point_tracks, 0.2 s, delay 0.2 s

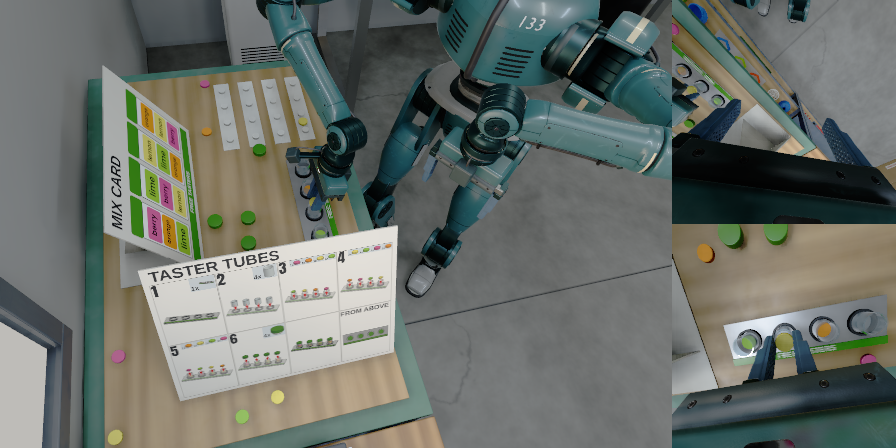R -48 -54 1033, -33 53 79, -27 -85 46, 24. L 217 -57 842, -9 50 86, 78 58 -25, 110. Base. Camera 945, 9 -50 -86
0: (330.8, 165.0, 0.939)
1: (316.2, 206.7, 1.023)
2: (311.2, 190.7, 1.043)
10: (477.8, 149.7, 0.738)
11: (485.1, 212.0, 0.826)
12: (424.9, 171.8, 0.858)
base: (0.000, 0.000, 0.000)

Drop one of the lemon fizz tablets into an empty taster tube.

0: (331.1, 165.6, 0.940)
1: (316.3, 206.3, 1.026)
2: (312.0, 192.4, 1.043)
10: (477.7, 149.9, 0.739)
11: (484.9, 212.1, 0.826)
12: (424.8, 172.0, 0.859)
